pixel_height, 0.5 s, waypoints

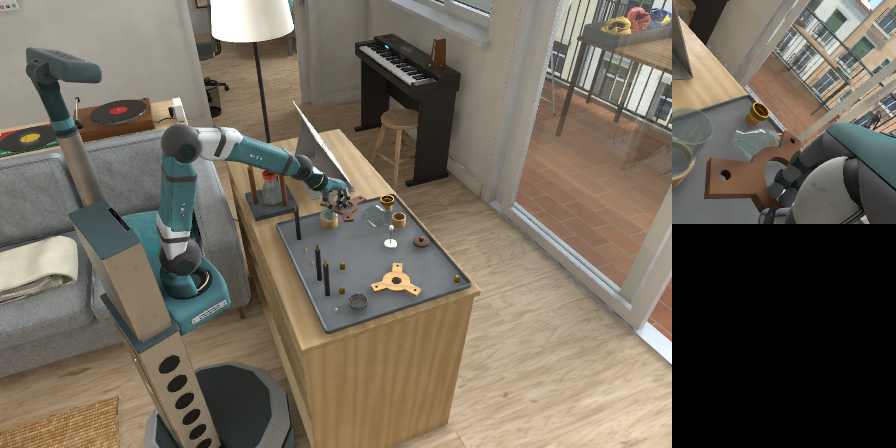R -32 917 1270, 5 100 3, 86 -6 50, 11, tips 15 31 124, 21 55 126, 4 57 125. Base. Camera 1094, -2 62 79, 100 4 0

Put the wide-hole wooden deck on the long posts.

R328186246500494500489t502518494i500489495m501495497 B500500500
